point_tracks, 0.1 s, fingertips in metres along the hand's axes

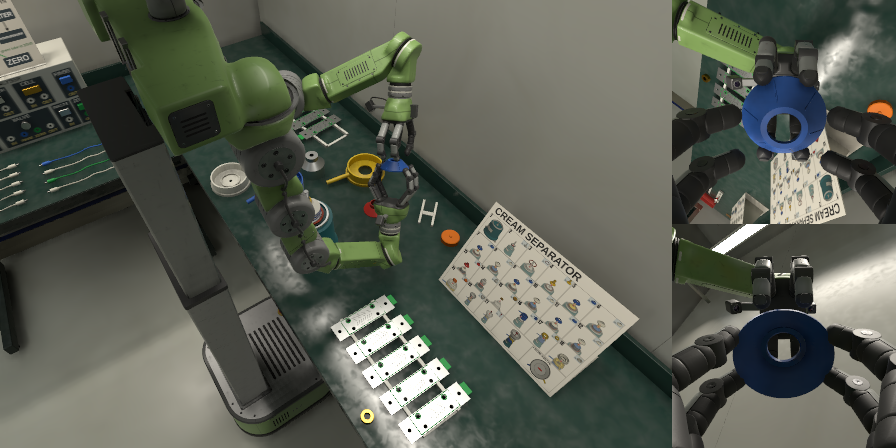R 156 -146 1151, 3 -92 -39, 87 22 -45, 60, tips 19 -38 146, 18 38 146, -18 37 146, -18 -38 146. L 157 -179 1136, -1 92 39, 49 -33 80, 57, tips 19 37 137, 18 -37 137, -18 -37 137, -18 36 137. Base. Camera 1919, -2 -64 -77
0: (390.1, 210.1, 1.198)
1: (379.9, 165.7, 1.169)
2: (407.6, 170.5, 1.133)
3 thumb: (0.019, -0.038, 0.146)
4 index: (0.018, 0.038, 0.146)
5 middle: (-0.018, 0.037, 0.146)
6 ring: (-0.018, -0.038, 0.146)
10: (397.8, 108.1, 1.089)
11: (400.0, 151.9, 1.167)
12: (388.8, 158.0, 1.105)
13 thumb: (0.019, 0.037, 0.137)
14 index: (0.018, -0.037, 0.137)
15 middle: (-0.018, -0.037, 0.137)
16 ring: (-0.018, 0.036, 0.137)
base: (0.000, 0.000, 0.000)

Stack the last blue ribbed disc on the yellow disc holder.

0: (390.1, 210.1, 1.198)
1: (382.4, 166.2, 1.165)
2: (404.9, 170.0, 1.136)
3 thumb: (0.018, -0.026, 0.144)
4 index: (0.021, 0.018, 0.142)
5 middle: (-0.015, 0.018, 0.142)
6 ring: (-0.015, -0.018, 0.142)
10: (397.5, 112.6, 1.093)
11: (399.9, 156.0, 1.171)
12: (388.6, 162.3, 1.109)
14 index: (0.018, -0.036, 0.137)
